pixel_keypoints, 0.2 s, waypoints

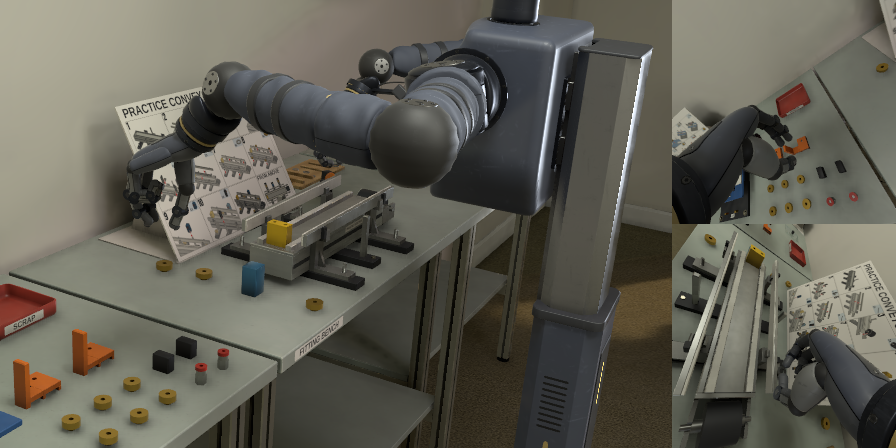R -5 -116 2000, -8 92 38, -78 18 -59, 3, tips 17 33 107, 18 58 108, 6 45 65, -10 42 57, -22 41 52. L -240 -10 1357, -7 94 34, 94 18 -30, 21, tips 15 -28 125, 24 -65 125, 6 -64 125, -10 -40 66, -21 -39 60. Base. Camera 684, 7 -94 -33

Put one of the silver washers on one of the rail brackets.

R508340475505425476500428476t500503499i501496498m500500500r500500500l501499501 L328363500338492500315484499t500500500i500500500m500500500r500499499l500500500 B500500500
